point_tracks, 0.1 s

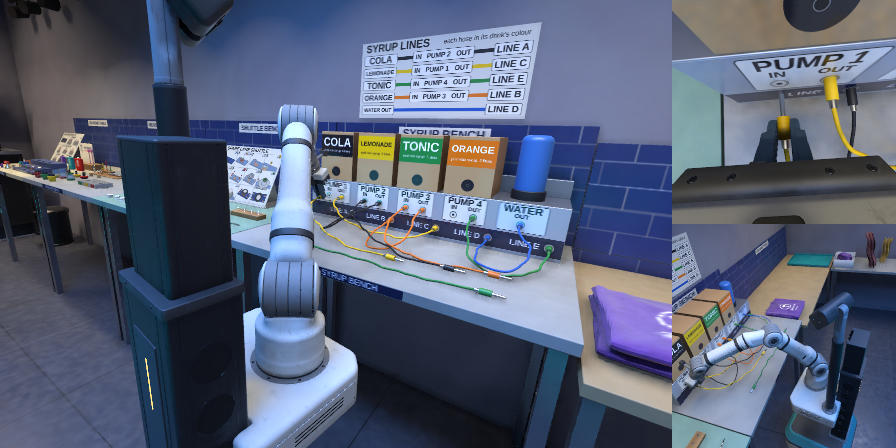R -60 -117 1325, 25 74 63, 83 17 -52, 14. Base. Camera 348, 4 -96 -27
0: (311.4, 169.2, 1.249)
1: (316.6, 193.6, 1.334)
2: (323.5, 194.7, 1.316)
base: (0.000, 0.000, 0.000)

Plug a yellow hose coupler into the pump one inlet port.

0: (312.2, 169.2, 1.254)
1: (318.7, 193.7, 1.335)
2: (322.8, 194.3, 1.325)
